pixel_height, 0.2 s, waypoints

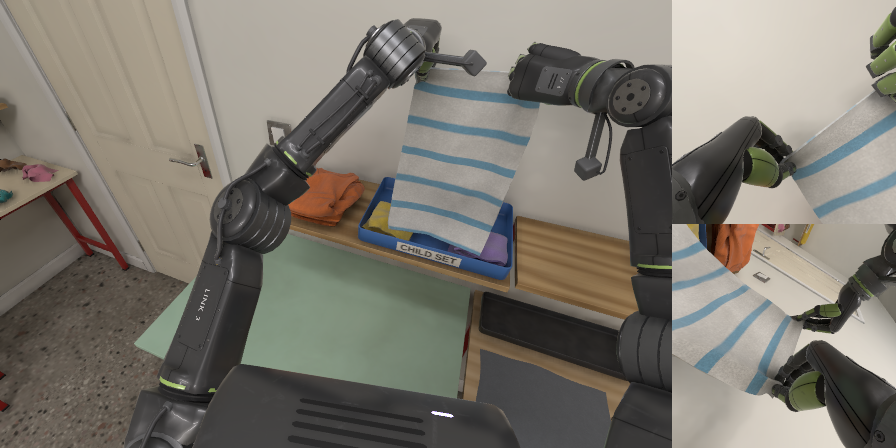R 338 192 589, 37 19 91, -93 1 38, 0, tips 19 39 124, 21 56 126, 4 49 126, -12 47 121, -27 49 109. L 170 195 661, 26 74 63, -28 68 -68, 0, tips 17 -37 125, 25 -51 126, 4 -51 127, -12 -47 121, -28 -50 110. Base. Camera 923, 0 67 75, 100 0 0

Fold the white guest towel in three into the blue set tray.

R530079731502500499500t498521491i498486495m500493496r500500500l499500500 L425068727502500499500t500475490i495515493m500508496r500500500l500500500 B500500500
